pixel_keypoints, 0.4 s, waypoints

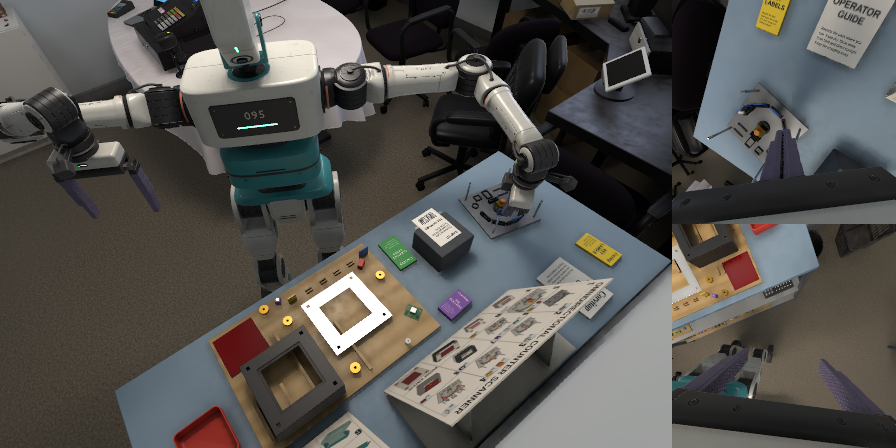R -475 -36 874, 7 63 78, -99 11 0, 128. L 466 -37 1054, 15 41 90, -29 89 -36, 2. Base. Camera 930, -7 -62 -78

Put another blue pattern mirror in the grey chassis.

R260417500 L679453523667486522668480519 B500500500
